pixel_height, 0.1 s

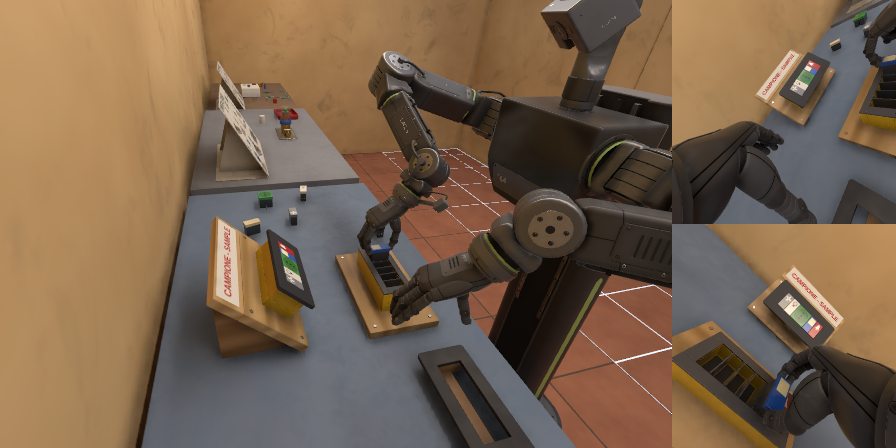R 116 442 648, 0 100 0, -96 0 -27, 39, tips 12 14 104, 20 65 105, 5 65 105, -8 36 47, -18 35 43. L 154 368 371, 0 100 0, 99 0 -15, 81, tips 13 10 103, 18 -89 104, 3 -90 105, -11 -90 102, -24 -88 86. Base. Camera 539, 2 51 86, 100 -4 0

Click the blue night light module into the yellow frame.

R379248092500500500486t500521495i499489498m499489497r500500500l500500500 L430313172500500500500 B500500500
